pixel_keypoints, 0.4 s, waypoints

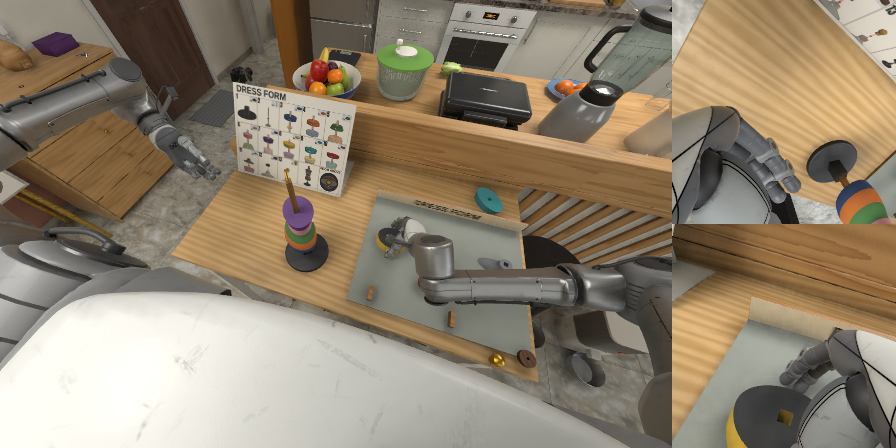R 175 48 704, -31 36 88, 42 -78 47, 92, tips 10 -3 134, 26 105 135, 7 105 135, -11 43 71. L -329 -146 590, 81 54 -24, 6 -48 -88, 27, tips 14 -23 134, 25 -66 137, 7 -67 137, -11 -43 72. Base. Camera 656, 0 -52 -86

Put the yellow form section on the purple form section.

R578501498550540507559504492t502515500i499489501m500486499r500500500 L345384498370404494379426505t500500500i500500500m500501500r500500500 B500500500
